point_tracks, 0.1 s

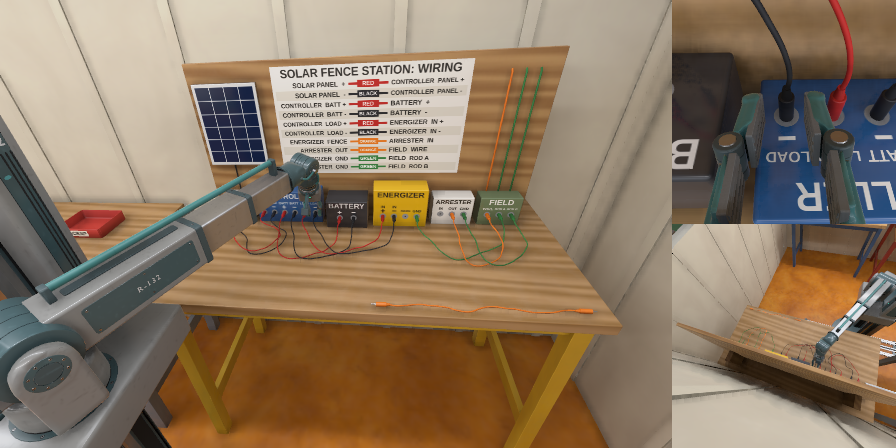R -79 -46 1179, 8 57 82, -100 1 9, 28. Base. Camera 673, -5 -84 -54
0: (308.3, 188.6, 1.081)
1: (319.6, 210.3, 1.177)
2: (306.6, 210.4, 1.181)
base: (0.000, 0.000, 0.000)

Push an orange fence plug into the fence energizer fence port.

0: (313.6, 189.4, 1.021)
1: (322.9, 211.8, 1.120)
2: (309.1, 213.1, 1.118)
